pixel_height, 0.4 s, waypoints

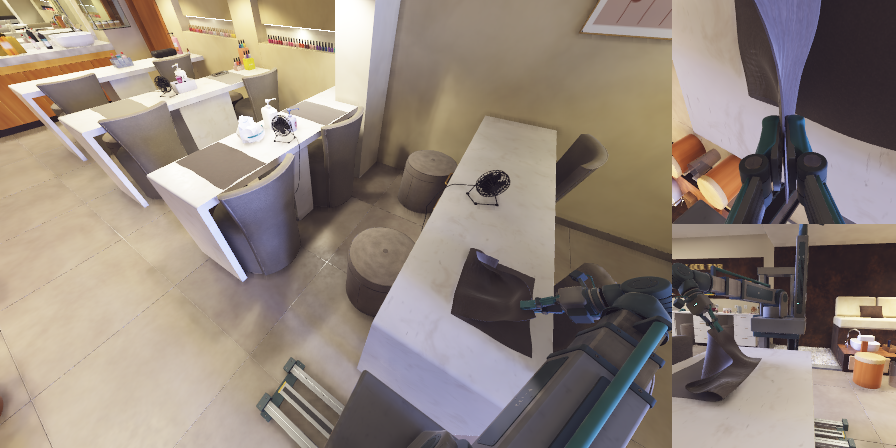R 560 646 264, -50 83 26, 71 56 -43, 2. Base. Camera 774, 0 74 68, 100 0 0

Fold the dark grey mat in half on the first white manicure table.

R532326081500497512498 B500500500
